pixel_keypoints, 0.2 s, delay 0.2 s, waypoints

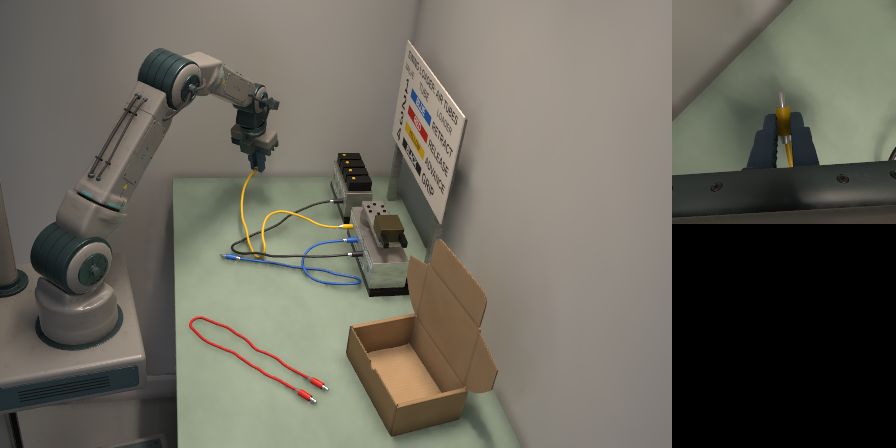R -203 -152 1891, 1 67 74, 89 33 -31, 12. Base. Camera 1913, 10 -82 -56

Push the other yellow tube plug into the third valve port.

R443365499449418496453423494 B500500500
